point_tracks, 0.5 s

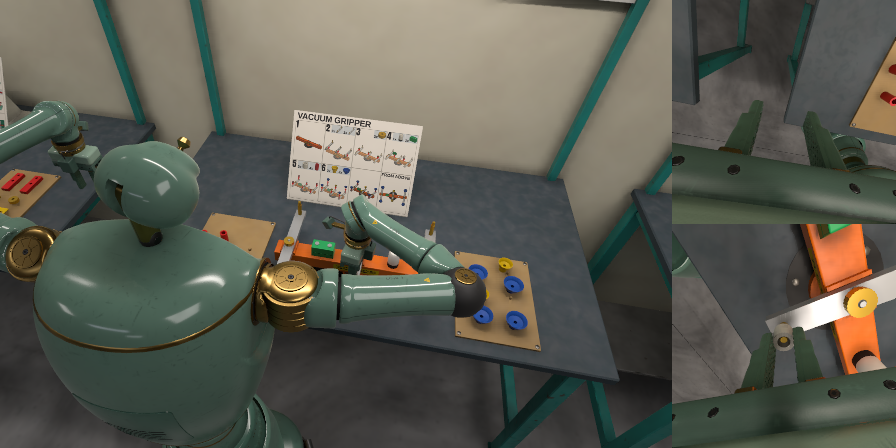R 48 123 1119, -3 69 72, 35 -67 65, 20. L -662 -105 1151, -3 69 72, 98 15 -11, 45. Base. Camera 1019, 3 -69 -72
0: (356.4, 239.4, 1.033)
1: (350.9, 275.4, 1.106)
2: (355.9, 264.0, 1.133)
10: (71.1, 147.7, 1.065)
11: (101.0, 185.7, 1.148)
12: (78.9, 182.4, 1.155)
base: (0.000, 0.000, 0.000)

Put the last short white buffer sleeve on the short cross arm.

0: (355.9, 243.7, 1.044)
1: (351.2, 277.8, 1.120)
2: (354.9, 269.1, 1.140)
